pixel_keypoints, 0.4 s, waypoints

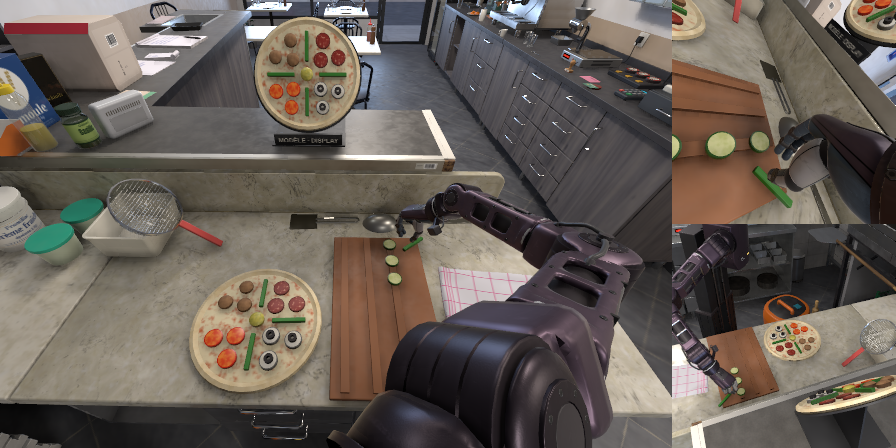R 192 31 775, 0 72 70, -69 -51 52, 19, tips 13 23 105, 20 54 106, 5 55 105, -8 34 55, -18 33 50. Base. Head -48 44. Camera 630, 0 -71 -70

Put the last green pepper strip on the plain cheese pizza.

R588462515584519512573507515t500499500i500501500m501501500r500500500l499500499 B500500500
